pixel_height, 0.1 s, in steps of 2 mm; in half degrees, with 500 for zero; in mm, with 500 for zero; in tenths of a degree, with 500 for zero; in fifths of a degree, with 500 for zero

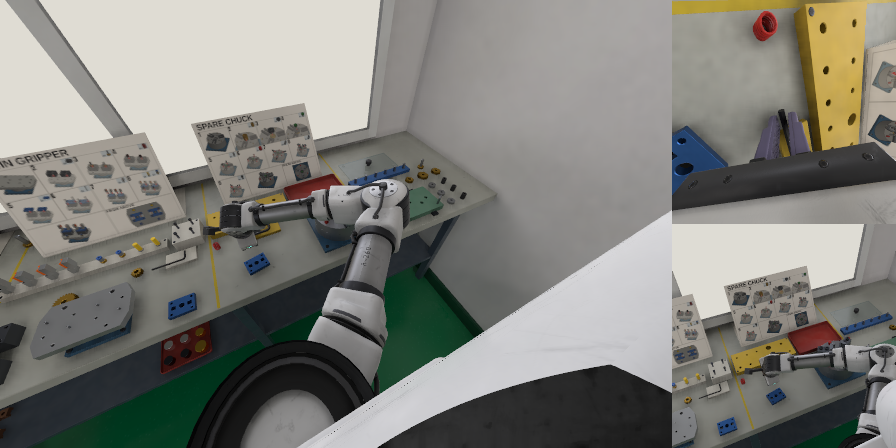R -296 596 472, -22 87 45, -38 -50 78, 14. Base. Head -26 49. Camera 1469, 0 75 66, 100 0 0

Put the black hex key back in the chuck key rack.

R247235437 B500500500
